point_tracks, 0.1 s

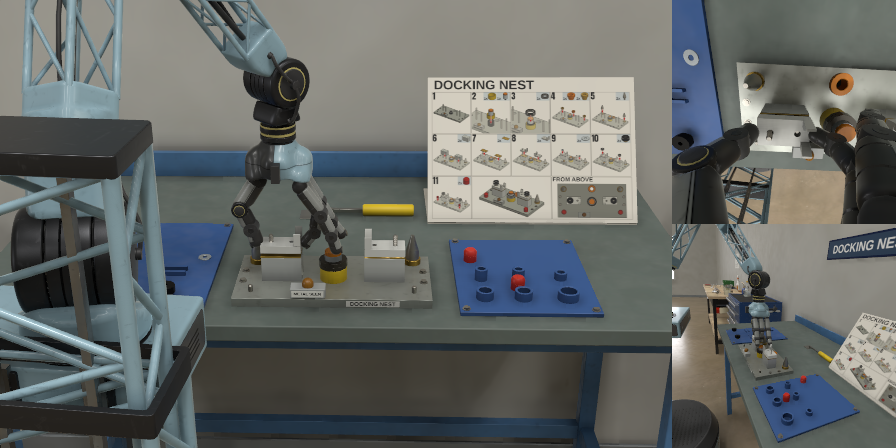R -95 20 1615, 1 92 39, 100 1 -5, 63, tips 0 -44 175, 30 102 174, 0 42 178, -30 97 176. Base. Camera 750, -1 -92 -40
0: (278.3, 169.8, 1.568)
1: (256.5, 234.5, 1.617)
2: (304.3, 235.1, 1.613)
3: (0.000, -0.044, 0.175)
4: (0.030, 0.102, 0.174)
5: (0.000, 0.042, 0.178)
6: (-0.030, 0.097, 0.176)
base: (0.000, 0.000, 0.000)

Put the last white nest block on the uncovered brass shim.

0: (278.4, 172.6, 1.570)
1: (260.8, 237.2, 1.619)
2: (300.1, 237.7, 1.616)
3: (0.000, -0.026, 0.172)
4: (0.030, 0.108, 0.170)
5: (0.000, 0.014, 0.171)
6: (-0.030, 0.096, 0.176)
